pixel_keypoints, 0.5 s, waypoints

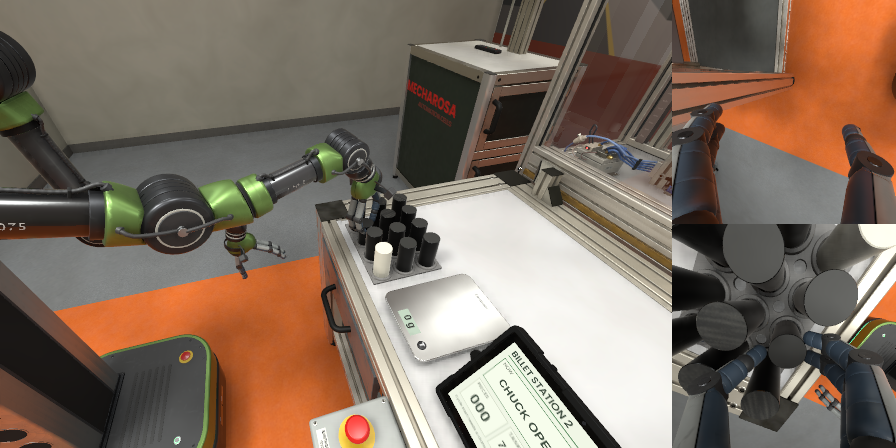R 81 -5 802, 7 81 59, -63 49 -60, 40, tips 0 -28 145, 12 29 147, -12 28 147. L -242 133 997, 44 64 63, -86 50 9, 126, tips 0 75 145, 12 -74 147, -12 -74 147. Camera 1328, -2 -77 -63

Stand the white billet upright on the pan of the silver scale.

R530419421543476425528498409t500492500i500505500m500506500 L403526500408574500445542500i500500500m500500500
